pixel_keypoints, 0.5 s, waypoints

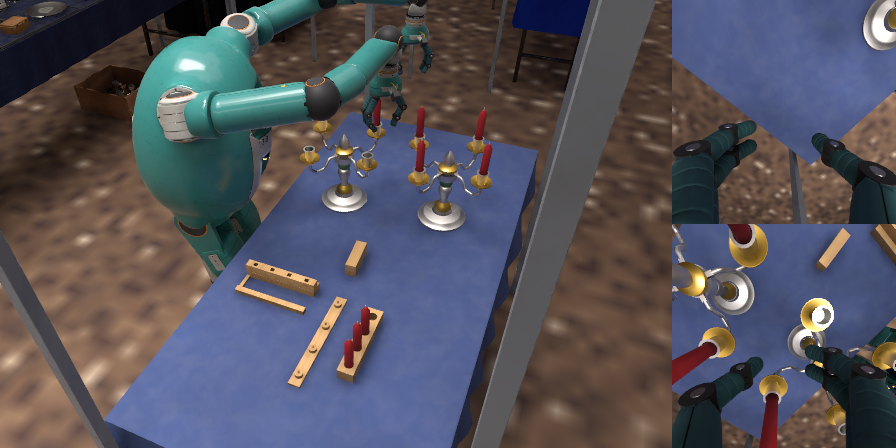R 130 -278 1570, 0 77 64, -94 21 -26, 45, tips 0 -32 145, 12 31 147, -12 31 146. L 244 -500 1831, 2 75 66, -97 18 -18, 60, tips 0 39 145, 12 -38 147, -12 -38 147. Base. Camera 1883, -2 -75 -66

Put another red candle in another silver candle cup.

R540362411554422413525425420t500500500i500500500m500500500 L577213500562270499587265500t500500500i500500500m500500500 B500500500
